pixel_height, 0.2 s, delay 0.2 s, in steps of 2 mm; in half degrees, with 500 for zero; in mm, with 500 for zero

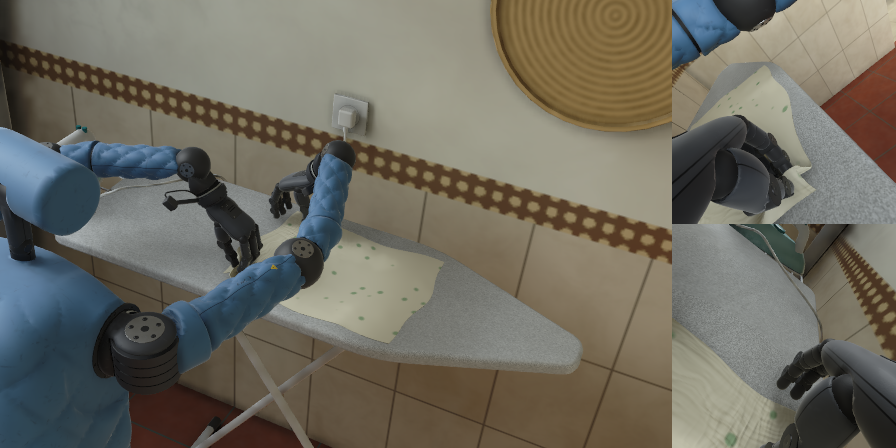R -25 1027 1521, 1 100 3, -78 -1 62, 58, tips 17 9 124, 27 84 125, 6 84 125, -16 84 121. L -137 1034 1354, 1 100 0, -91 1 42, 0, tips 17 -50 121, 25 -67 123, 6 -61 125, -14 -60 121. Camera 1930, 4 56 83, 100 -7 0

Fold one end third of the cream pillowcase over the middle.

R291217452496501501501t500500500i500500500m500500500r500500500 L233263446500500501500t508462473i499521492m500517493r500500500
